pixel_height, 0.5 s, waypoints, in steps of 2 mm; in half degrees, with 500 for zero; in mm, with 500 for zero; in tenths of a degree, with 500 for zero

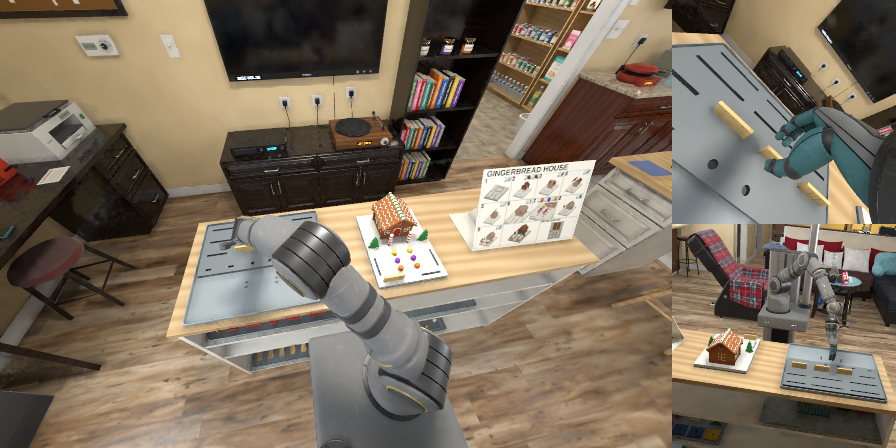R -257 624 459, -2 100 2, -18 -2 98, 29, tips 12 18 105, 20 60 106, 5 60 106. Base. Camera 1555, 0 76 65, 100 0 0

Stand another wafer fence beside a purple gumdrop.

R241241456503500499501t500500500 B500500500
